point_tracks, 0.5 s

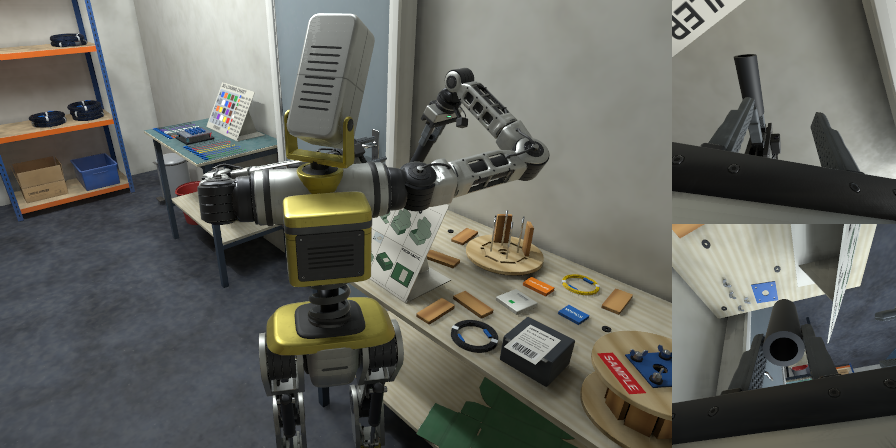R 279 -254 1427, -26 64 72, -79 29 -54, 37. L 121 -223 1419, 79 -30 53, -46 -86 20, 62. Base. Camera 1620, -2 -89 -46
0: (444.4, 106.3, 1.340)
1: (433.8, 136.9, 1.442)
2: (420.9, 140.7, 1.411)
10: (344.1, 157.7, 1.355)
11: (368.8, 137.3, 1.427)
12: (382.0, 160.2, 1.411)
base: (0.000, 0.000, 0.000)

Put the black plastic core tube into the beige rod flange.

0: (469.8, 114.3, 1.357)
1: (460.3, 147.4, 1.449)
2: (450.1, 150.7, 1.424)
10: (344.2, 157.4, 1.354)
11: (371.8, 135.2, 1.414)
12: (379.1, 161.9, 1.423)
